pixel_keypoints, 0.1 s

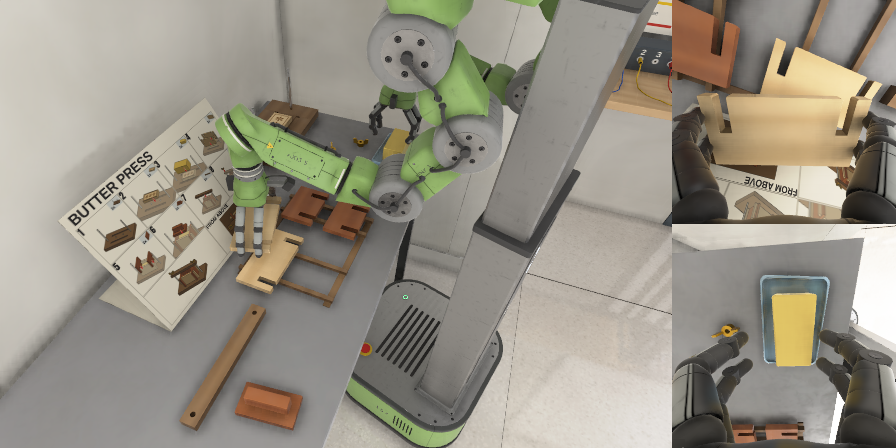R 160 -257 1242, -1 68 74, 92 30 -26, 78, tips 18 -47 146, 18 47 146, -18 47 146, -18 -47 147. L -174 -1 1003, 0 68 73, -7 73 -68, 126, tips 18 87 138, 18 -88 138, -18 -88 138, -18 87 137. Base. Camera 819, 0 -68 -74

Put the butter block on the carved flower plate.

R566305500546356499576368500t500500500i500500500m500500500r500500500 L415438500t500481508i500526510m500526510r500479508
